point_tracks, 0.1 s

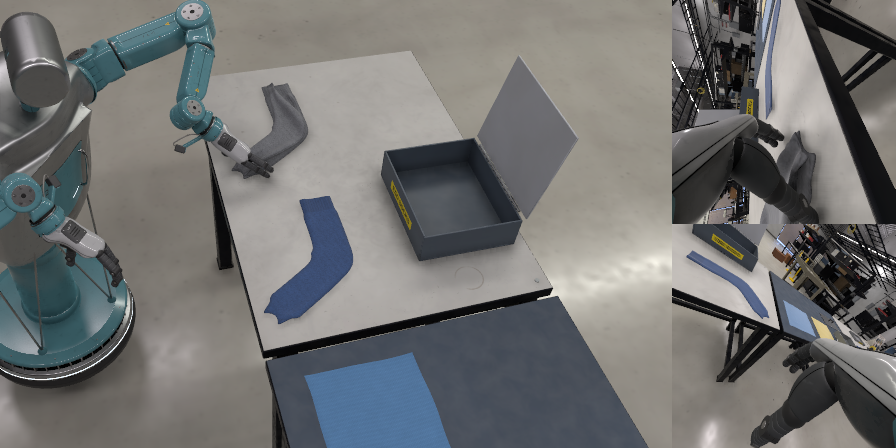R -491 92 1514, -6 67 74, 94 30 -19, 93, tips 15 -7 124, 22 101 125, 4 101 125. L -222 -160 1951, 34 25 91, -77 -47 42, 96, tips 15 12 123, 22 -106 124, 4 -106 126. Base. Camera 1379, 6 -66 -75
0: (81.5, 229.4, 1.425)
1: (68.5, 259.9, 1.525)
2: (117.4, 277.1, 1.503)
3: (0.015, -0.007, 0.124)
4: (0.022, 0.101, 0.125)
5: (0.004, 0.101, 0.125)
10: (228.3, 146.2, 1.842)
11: (234.1, 152.2, 1.975)
12: (266.3, 171.6, 1.926)
13: (0.015, 0.012, 0.123)
14: (0.022, -0.106, 0.124)
15: (0.004, -0.106, 0.126)
base: (0.000, 0.000, 0.000)

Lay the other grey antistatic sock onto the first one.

0: (81.8, 230.4, 1.426)
1: (68.7, 260.7, 1.526)
2: (117.5, 277.9, 1.505)
5: (0.004, 0.100, 0.125)
10: (228.4, 146.9, 1.844)
11: (234.2, 152.8, 1.977)
12: (266.4, 172.3, 1.928)
14: (0.021, -0.106, 0.125)
15: (0.004, -0.106, 0.125)
